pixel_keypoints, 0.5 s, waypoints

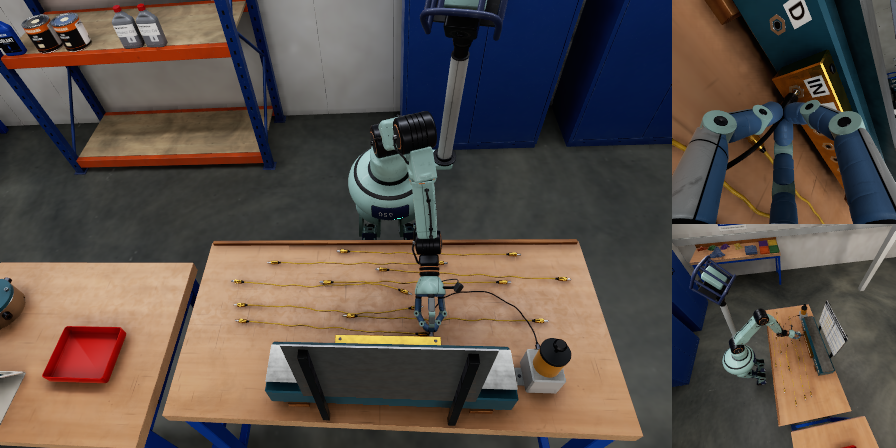R 280 304 1326, -1 98 -18, -92 -8 -39, 3, tips 0 -10 146, 8 4 145, -8 4 145. Base. Camera 1310, -10 -62 -78

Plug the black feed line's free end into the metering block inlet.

R592596495595657493592657496t500504498i496497498m505498498 B500500500
